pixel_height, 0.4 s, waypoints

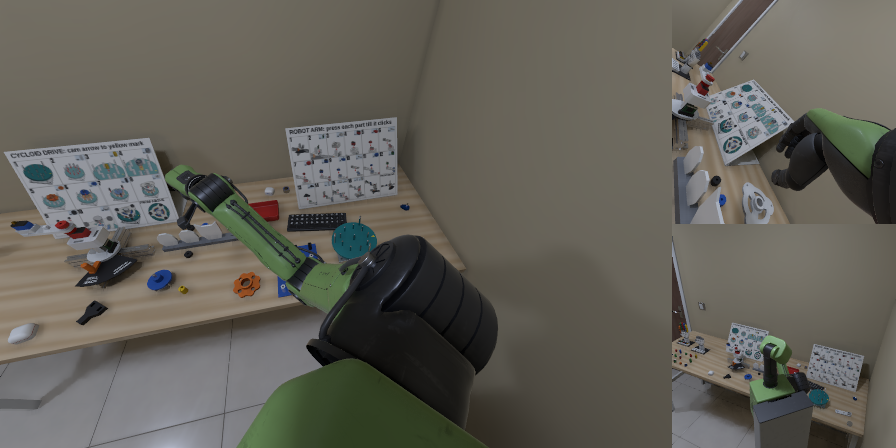R -415 429 472, -36 83 43, -71 -54 44, 26, tips 15 26 125, 24 68 125, 6 67 125, -10 40 66. Base. Head -58 50. Camera 657, 0 77 64, 100 0 0

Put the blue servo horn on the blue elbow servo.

R188193228500499500500t500501500r500500500 B402510385
